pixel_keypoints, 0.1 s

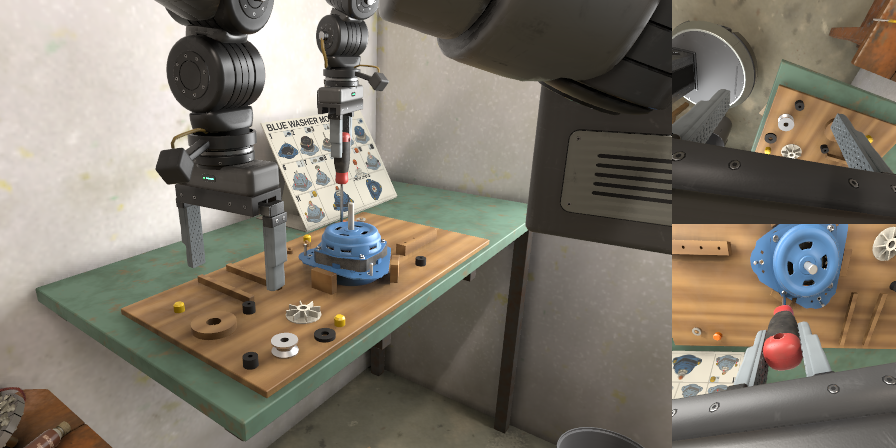R 10 -146 987, -1 94 33, -42 30 -86, 31. L -116 47 568, 1 95 32, -84 -16 51, 110. Base. Camera 430, -1 -95 -32

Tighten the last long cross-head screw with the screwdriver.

R506293500504385487505389512 L389405499 B500500500
